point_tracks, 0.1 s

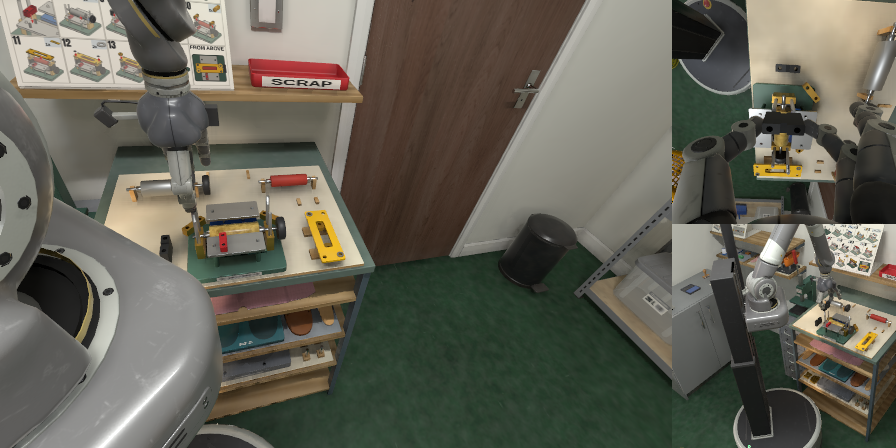R -269 -68 597, -13 74 66, -29 -67 68, 50, tips 0 -38 175, 30 95 177, 0 35 178, -30 97 175. Base. Camera 1374, 13 -74 -66
0: (175.1, 124.0, 0.518)
1: (187.2, 197.4, 0.574)
2: (187.8, 174.7, 0.621)
3: (0.000, -0.038, 0.175)
4: (0.030, 0.095, 0.177)
5: (0.000, 0.035, 0.178)
6: (-0.030, 0.097, 0.175)
base: (0.000, 0.000, 0.000)

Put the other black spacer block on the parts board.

0: (161.6, 118.9, 0.508)
1: (175.5, 191.4, 0.569)
2: (176.6, 173.5, 0.607)
3: (0.000, -0.022, 0.172)
4: (0.030, 0.094, 0.177)
5: (0.000, 0.010, 0.171)
6: (-0.030, 0.094, 0.176)
